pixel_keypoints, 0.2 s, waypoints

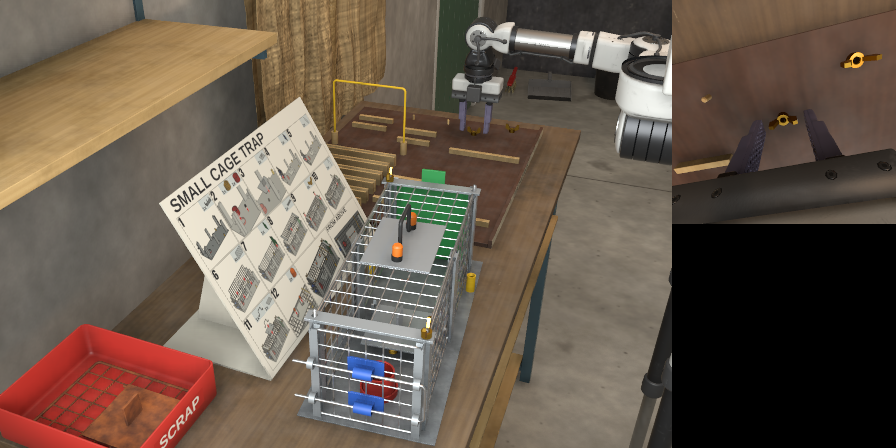R 334 -236 1756, 3 86 51, 93 17 -34, 46. Base. Camera 732, -2 -86 -51

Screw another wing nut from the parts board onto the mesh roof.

R640284501623352501650358501 B500500500
